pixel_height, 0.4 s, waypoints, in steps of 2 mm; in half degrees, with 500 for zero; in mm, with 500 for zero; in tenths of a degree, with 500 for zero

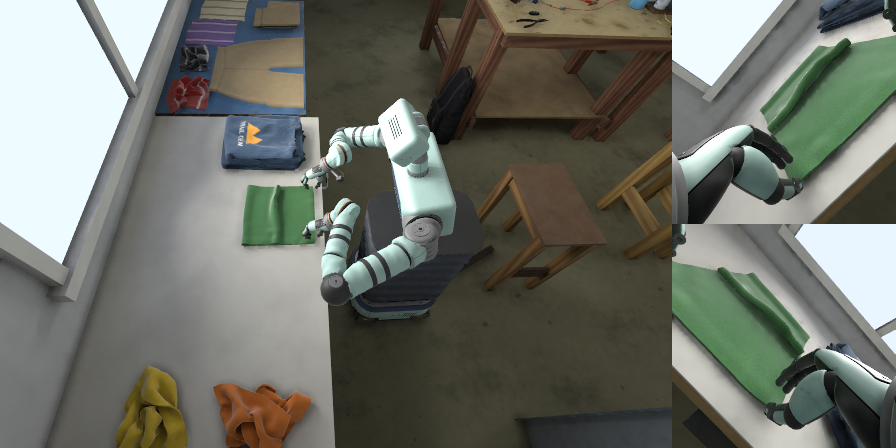R -29 1100 867, -4 100 -1, -100 -4 -8, 23, tips 13 23 104, 18 58 105, 3 59 105. L -12 1099 636, -5 100 0, 100 5 8, 21, tips 13 -24 104, 18 -56 105, 4 -59 105. Base. Camera 1932, 5 85 53, 100 -6 0

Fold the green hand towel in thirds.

R312188409501500501505t500497500i500502500m501501500 L314236410500500498507t499505501i500497501m500499501 B500500500
